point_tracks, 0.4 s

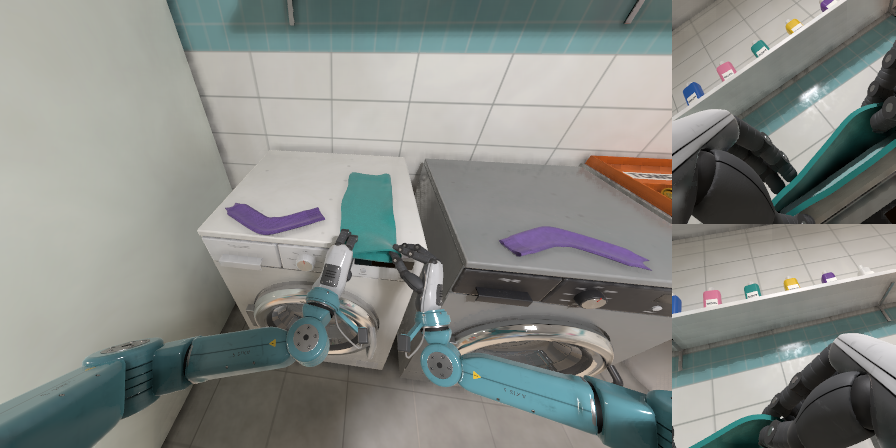R 140 61 507, -54 -54 64, 57 -80 -20, 0, tips 14 36 125, 21 51 126, 3 50 127. L 36 60 532, 31 -22 93, -7 97 25, 31, tips 15 -24 124, 21 -70 125, 5 -69 125. Base. Head 9 40. Camera 396, 0 -76 -65
0: (442.0, 288.6, 0.430)
1: (394.2, 253.2, 0.509)
2: (399.7, 246.3, 0.505)
3: (0.014, 0.036, 0.125)
4: (0.021, 0.051, 0.126)
5: (0.003, 0.050, 0.127)
10: (334.5, 269.0, 0.421)
11: (349.3, 258.3, 0.538)
12: (351.1, 238.3, 0.525)
13: (0.015, -0.024, 0.124)
14: (0.021, -0.070, 0.125)
15: (0.005, -0.069, 0.125)
base: (0.000, 0.000, 0.000)
head: (0.149, 0.701)

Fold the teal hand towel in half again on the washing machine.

3: (0.016, 0.054, 0.120)
4: (0.021, 0.040, 0.122)
5: (0.004, 0.043, 0.123)
10: (333.4, 267.7, 0.418)
11: (348.7, 255.2, 0.534)
12: (350.2, 239.6, 0.524)
13: (0.015, -0.029, 0.124)
14: (0.021, -0.065, 0.125)
15: (0.005, -0.062, 0.125)
head: (0.148, 0.701)
